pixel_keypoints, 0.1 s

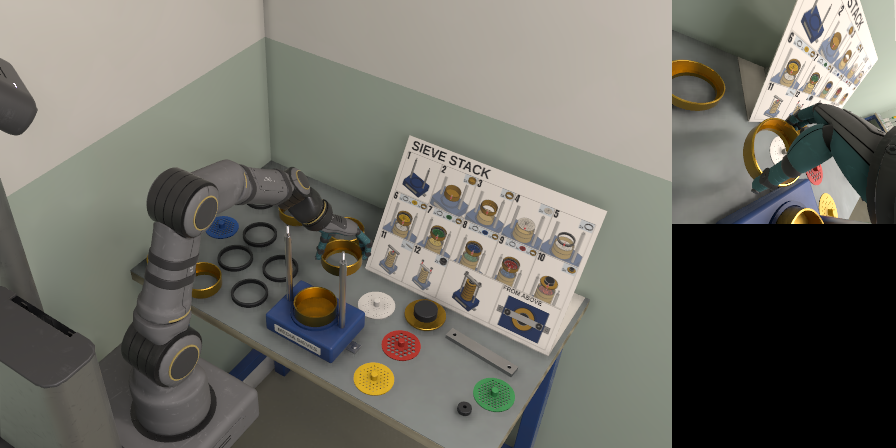R 13 60 1634, -2 76 65, 99 -7 11, 79, tips 13 -9 104, 18 83 105, 3 82 105. Base. Camera 1207, 1 -76 -65

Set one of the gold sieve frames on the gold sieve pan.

R501466460481547455518527469t500526504i499487501m501486499 B500500500
